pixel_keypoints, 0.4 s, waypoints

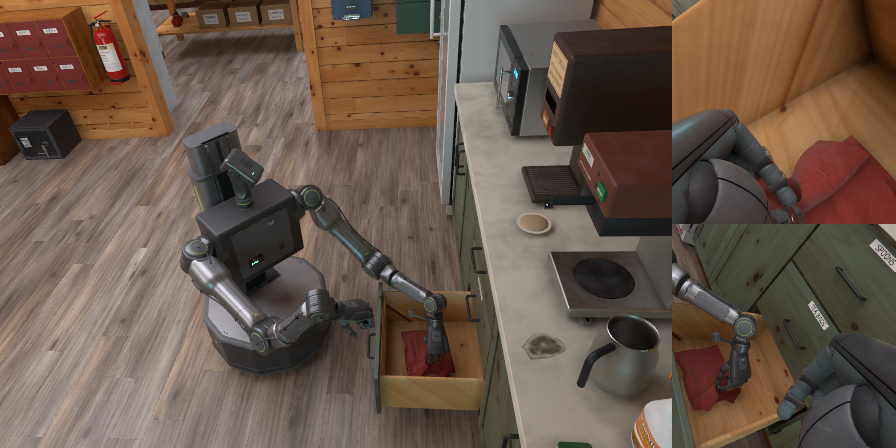R 77 341 1614, 21 78 59, 81 -48 34, 17, tips 18 31 148, 18 80 149, 8 52 89, -12 48 78, -25 47 71. L 389 559 2060, 3 74 68, -1 -68 74, 0, tips 19 -48 146, 21 -65 147, 8 -53 75, -12 -51 67, -26 -50 61. Camera 1947, -10 -77 -63

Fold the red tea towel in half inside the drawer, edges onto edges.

R515617499517660499528649501t500500500i500501500m500500500r500500499l500500500 L593658519590680518590686518t501485494i502515494m500500500r501500501l501500500
